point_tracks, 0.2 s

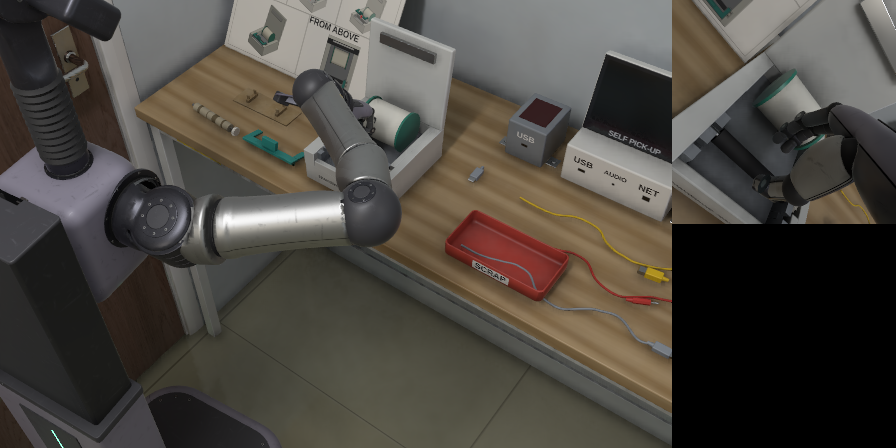R 31 -150 1482, 6 69 72, 66 -57 49, 35, tips 12 16 105, 19 63 106, 5 63 106, -8 34 55. Base. Camera 1095, -5 -68 -74
0: (348.7, 86.2, 1.396)
1: (342.3, 148.1, 1.468)
2: (361.9, 132.3, 1.495)
3: (0.012, 0.016, 0.105)
4: (0.019, 0.063, 0.106)
5: (0.005, 0.063, 0.106)
6: (-0.008, 0.034, 0.055)
base: (0.000, 0.000, 0.000)

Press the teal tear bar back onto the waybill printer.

0: (334.8, 64.2, 1.387)
1: (326.3, 128.5, 1.455)
2: (346.1, 114.3, 1.485)
4: (0.020, 0.063, 0.105)
6: (-0.008, 0.034, 0.056)
